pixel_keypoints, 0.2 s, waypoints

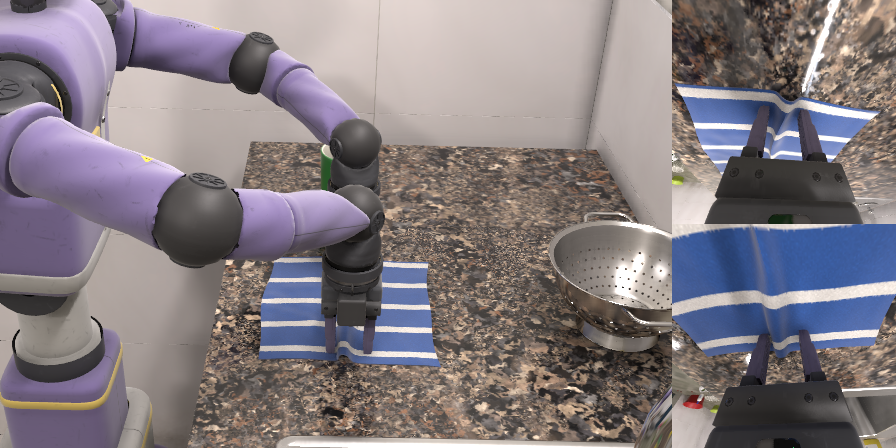R 16 142 1061, -3 86 50, 100 3 1, 33. L 21 50 1218, -2 86 50, 100 2 1, 33. Camera 671, 2 -86 -50

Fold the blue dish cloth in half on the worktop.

R516551501492675500531676501 L516441501530555502497555501
